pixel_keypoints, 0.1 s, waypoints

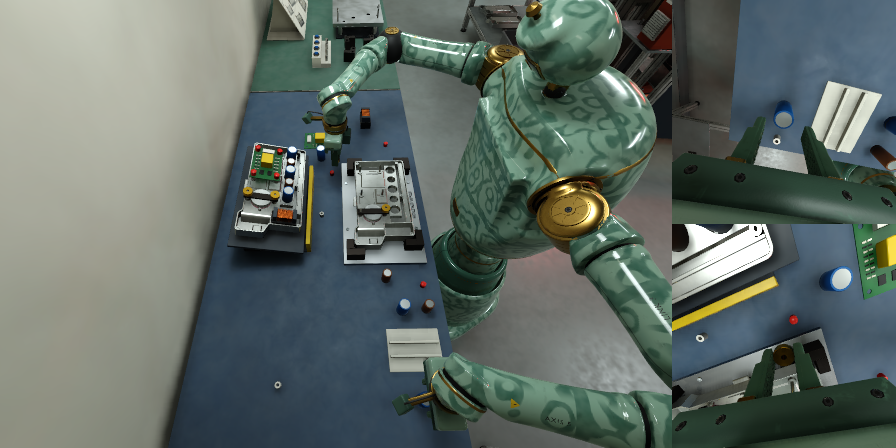R -1 -207 991, 2 54 84, 14 -83 54, 25. L 193 353 639, 1 55 84, -1 -84 55, 47. Base. Camera 819, -1 -55 -84

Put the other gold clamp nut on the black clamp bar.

R511385429511437439511424434 L611749499590730500596786500 B500500500
